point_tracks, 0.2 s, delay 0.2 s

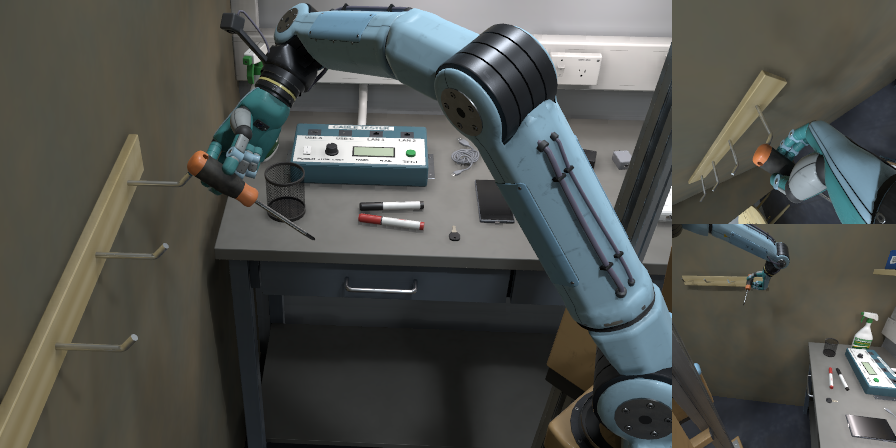R -152 -66 1114, -15 73 -67, -61 47 64, 23, tips 14 28 124, 23 66 125, 5 66 125, -10 43 56, -22 42 51. Camera 1064, 0 -79 -61
0: (240.9, 114.7, 1.195)
1: (228.7, 164.4, 1.101)
2: (211.9, 180.8, 1.128)
3: (0.014, 0.028, 0.124)
4: (0.023, 0.066, 0.125)
5: (0.005, 0.066, 0.125)
6: (-0.010, 0.043, 0.056)
7: (-0.022, 0.042, 0.051)

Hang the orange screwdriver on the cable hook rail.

0: (237.9, 115.8, 1.197)
1: (223.2, 168.2, 1.107)
2: (212.4, 179.1, 1.125)
3: (0.019, 0.064, 0.108)
4: (0.022, 0.048, 0.118)
5: (0.005, 0.046, 0.116)
6: (-0.010, 0.042, 0.056)
